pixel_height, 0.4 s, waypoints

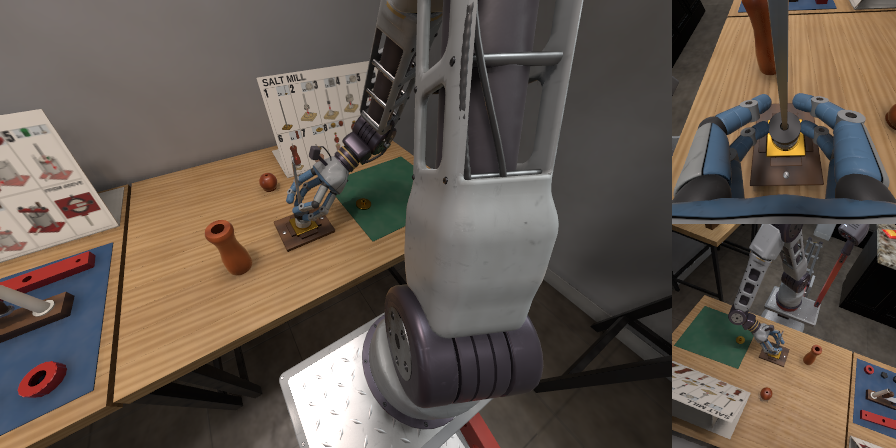R -93 396 398, -72 57 -39, -48 0 88, 22, tips 18 -21 145, 18 17 144, -18 26 146, -18 -25 146. Camera 483, 0 76 65, 100 0 0

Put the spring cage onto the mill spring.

R298208079500500500499t500500500i500500500m500492497r500508497
